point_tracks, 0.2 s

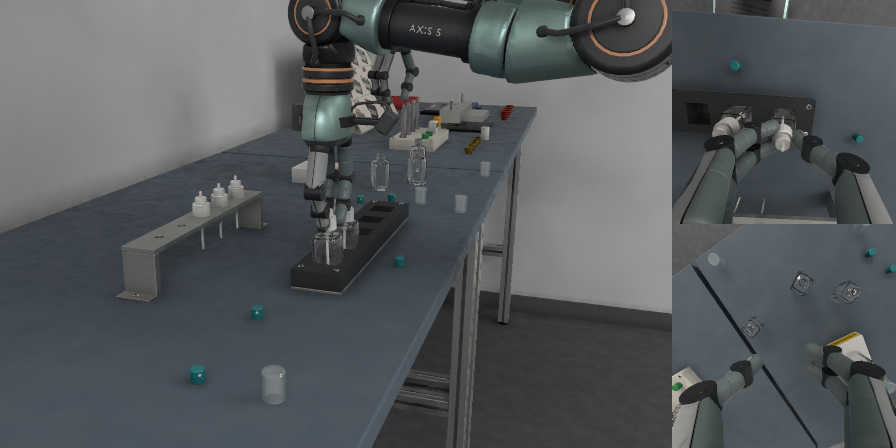R 119 -260 1431, 0 96 28, -70 20 -69, 45, tips 0 -32 145, 12 30 146, -12 30 147. L -11 -11 858, -1 96 28, -30 27 -91, 12, tips 0 16 145, 12 -13 146, -12 -14 146. Base. Camera 1164, 0 -96 -28
0: (395.3, 32.6, 1.397)
1: (403.8, 92.9, 1.453)
2: (383.3, 95.3, 1.409)
3: (0.000, -0.032, 0.145)
4: (0.012, 0.030, 0.146)
5: (-0.012, 0.030, 0.147)
10: (326.7, 114.8, 0.824)
11: (321.9, 217.6, 0.843)
12: (330.3, 210.8, 0.873)
13: (0.000, 0.016, 0.145)
14: (0.012, -0.013, 0.146)
15: (-0.012, -0.014, 0.146)
base: (0.000, 0.000, 0.000)

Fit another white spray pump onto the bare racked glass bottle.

0: (394.9, 32.6, 1.397)
1: (403.6, 92.9, 1.453)
2: (382.9, 95.3, 1.409)
10: (325.6, 115.4, 0.825)
11: (319.4, 216.1, 0.853)
12: (331.5, 213.0, 0.866)
13: (0.000, -0.001, 0.138)
14: (0.012, 0.000, 0.140)
15: (-0.012, 0.000, 0.140)
